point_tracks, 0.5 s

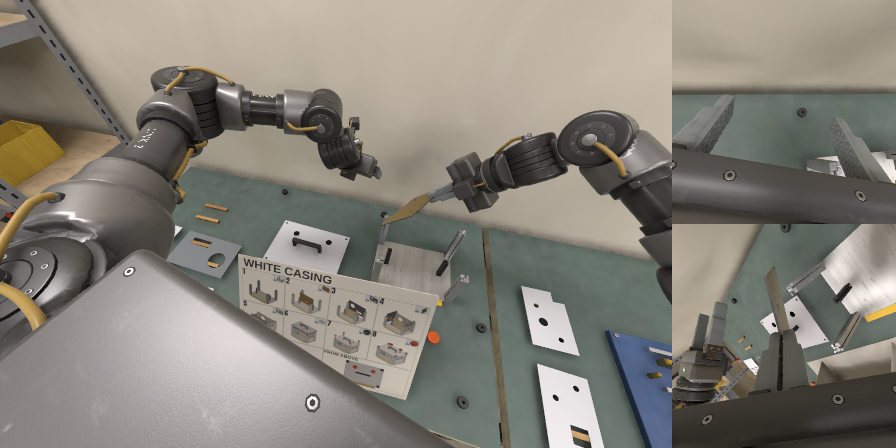R 237 -67 609, -50 20 85, 51 85 10, 1. L 76 -159 737, 33 0 94, 87 38 -31, 95. Base. Camera 732, 0 -62 -78
0: (482.9, 177.8, 0.507)
1: (431.4, 191.4, 0.608)
2: (435.6, 199.1, 0.610)
10: (349.5, 158.3, 0.624)
11: (379.3, 174.8, 0.720)
12: (343.6, 162.4, 0.755)
base: (0.000, 0.000, 0.000)

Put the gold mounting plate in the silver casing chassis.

0: (472.2, 167.2, 0.500)
1: (438.6, 197.8, 0.608)
2: (441.3, 204.9, 0.598)
10: (349.7, 158.6, 0.624)
11: (379.4, 175.0, 0.719)
12: (343.7, 162.6, 0.755)
